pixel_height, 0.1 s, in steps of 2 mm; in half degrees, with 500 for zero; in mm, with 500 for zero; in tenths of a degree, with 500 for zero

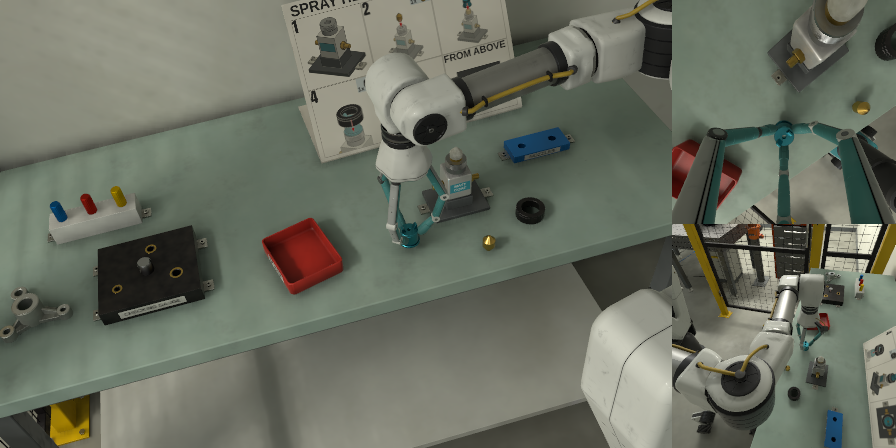R 20 880 795, 1 100 0, 56 -1 -83, 24, tips 0 -18 198, 16 9 199, -16 9 199. Base. Camera 1769, -8 73 68, 99 12 0

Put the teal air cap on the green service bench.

R408236437500500501485t500509497i487493496m514492495 B500500500
